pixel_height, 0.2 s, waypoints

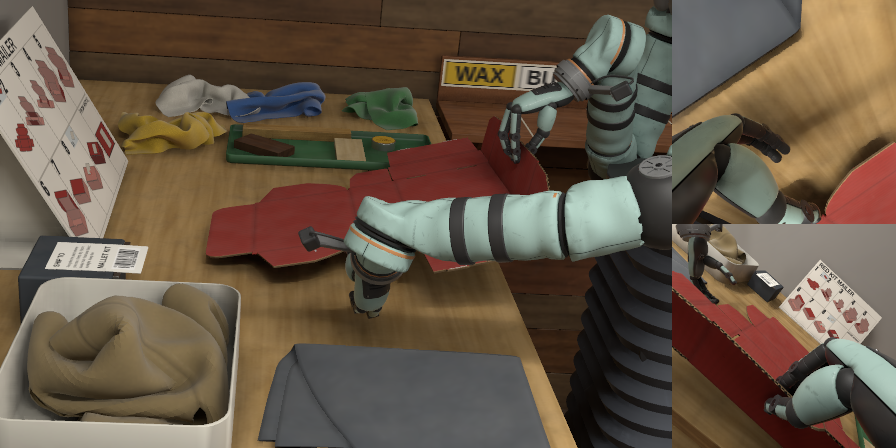R 298 483 1394, -14 98 -14, -99 -14 -5, 0, tips 13 34 104, 18 43 105, 3 43 105. L 63 577 1174, -21 16 97, -26 -96 11, 54, tips 12 -6 105, 18 -73 106, 4 -73 105. Base. Camera 645, 3 40 92, 100 -7 0

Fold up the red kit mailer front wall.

R519152165500500500500t504528485i498481490m501490494 L352271068500500500501t500500500i500499500m500501500 B500500500
